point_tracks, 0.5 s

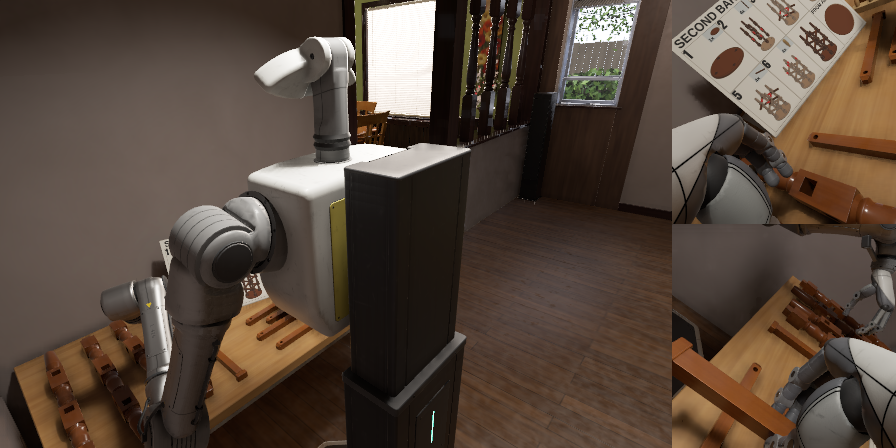R -113 222 1265, 5 92 39, -70 31 -64, 14, tips 16 33 134, 25 63 135, 7 63 135, -11 63 131. L -482 326 1087, 5 92 38, 10 38 -92, 55, tips 13 -15 134, 25 -86 136, 6 -86 135, -11 -87 131. Base. Camera 1411, -4 -92 -39
0: (296.9, 258.8, 1.218)
1: (304.1, 289.2, 1.276)
2: (296.1, 293.7, 1.254)
3: (0.016, 0.033, 0.134)
4: (0.025, 0.063, 0.135)
5: (0.007, 0.063, 0.135)
6: (-0.011, 0.063, 0.131)
10: (152.3, 303.5, 1.041)
11: (158.0, 348.7, 1.053)
12: (166.3, 331.3, 1.122)
13: (0.013, -0.015, 0.134)
14: (0.025, -0.086, 0.136)
15: (0.006, -0.086, 0.135)
16: (-0.011, -0.087, 0.131)
base: (0.000, 0.000, 0.000)

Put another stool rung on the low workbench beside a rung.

0: (286.0, 265.1, 1.205)
1: (292.2, 296.4, 1.259)
2: (287.2, 299.2, 1.246)
3: (0.011, 0.062, 0.123)
4: (0.023, 0.047, 0.129)
5: (0.006, 0.054, 0.131)
6: (-0.011, 0.059, 0.130)
10: (129.7, 305.9, 1.025)
11: (140.9, 350.7, 1.040)
12: (140.1, 334.7, 1.103)
